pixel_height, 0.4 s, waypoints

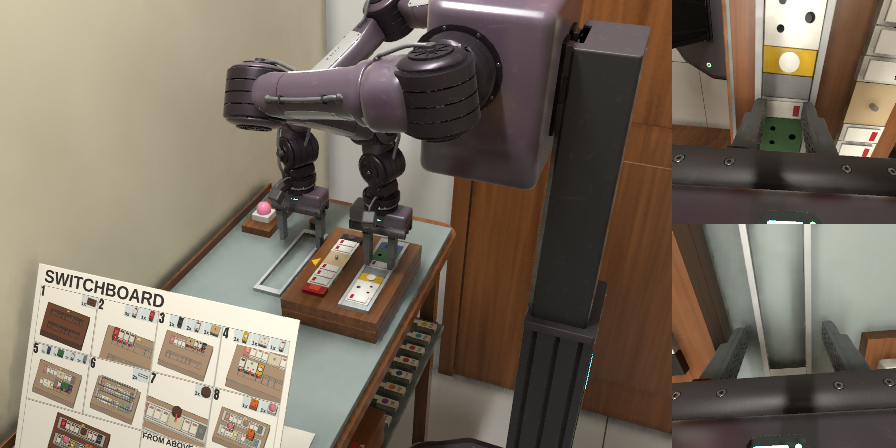R -82 880 1345, 0 100 -1, -92 0 39, 74. L 77 846 1209, 0 100 -1, -92 0 38, 35. Base. Camera 935, -1 53 85, 100 1 0

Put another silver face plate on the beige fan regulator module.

R301238052500500500500 L379259090500500500514 B500500500
